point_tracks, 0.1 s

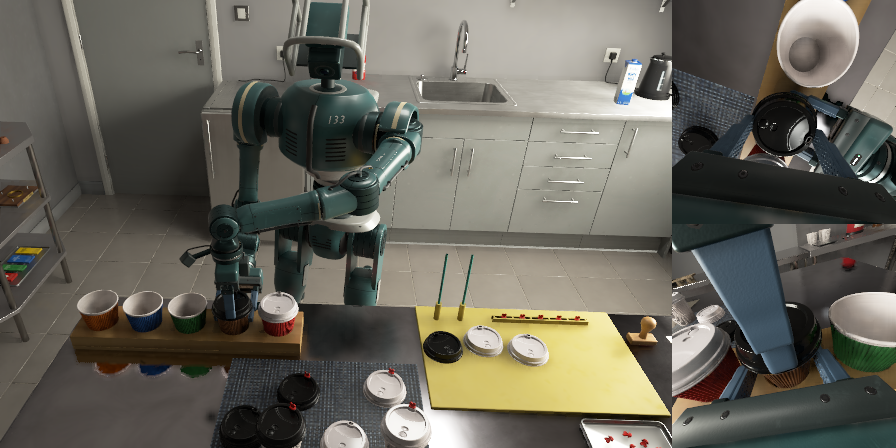R -241 215 1237, -3 80 -60, -100 -3 0, 69. L -239 175 1203, -2 85 52, -11 -52 85, 81. Base. Camera 898, 3 -85 -52
0: (239.8, 270.9, 1.309)
1: (251.7, 315.0, 1.236)
2: (214.1, 313.8, 1.237)
10: (226.4, 256.3, 1.141)
11: (232.1, 285.5, 1.246)
12: (229.4, 314.0, 1.160)
base: (0.000, 0.000, 0.000)

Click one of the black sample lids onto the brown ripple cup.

0: (239.9, 271.0, 1.309)
1: (249.8, 315.0, 1.237)
2: (216.2, 314.0, 1.237)
10: (226.9, 257.5, 1.141)
11: (232.4, 287.8, 1.243)
12: (230.0, 313.8, 1.164)
